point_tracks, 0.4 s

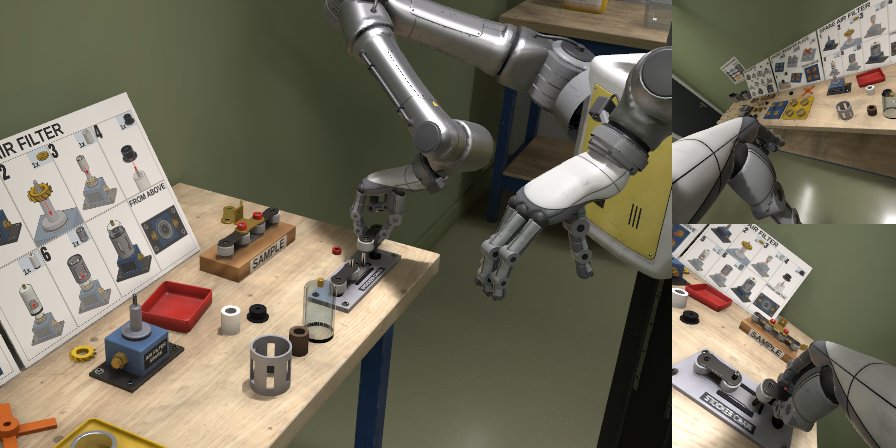R 61 19 1520, -19 87 46, -89 -36 30, 6, tips 17 39 133, 26 62 135, 7 60 135, -11 46 60. L 223 53 987, -5 90 44, 94 -11 34, 104, tips 9 10 133, 25 -112 135, 6 -113 135, -11 -113 131. Base. Camera 745, 6 -90 -44
0: (385.9, 172.1, 1.465)
1: (377.4, 237.0, 1.516)
2: (363.9, 231.6, 1.524)
3: (0.017, 0.039, 0.133)
4: (0.026, 0.062, 0.135)
5: (0.007, 0.060, 0.135)
6: (-0.011, 0.046, 0.060)
10: (551.9, 171.8, 0.935)
11: (580.9, 263.8, 1.008)
12: (485.9, 277.8, 0.967)
13: (0.009, 0.010, 0.133)
14: (0.025, -0.112, 0.135)
15: (0.006, -0.113, 0.135)
16: (-0.011, -0.113, 0.131)
base: (0.000, 0.000, 0.000)

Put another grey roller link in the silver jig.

0: (384.8, 177.9, 1.469)
1: (374.9, 241.8, 1.521)
2: (364.5, 237.6, 1.527)
3: (0.011, 0.054, 0.128)
4: (0.023, 0.053, 0.131)
5: (0.007, 0.052, 0.131)
6: (-0.011, 0.046, 0.061)
10: (552.1, 171.8, 0.935)
11: (581.0, 263.9, 1.008)
12: (486.0, 277.8, 0.967)
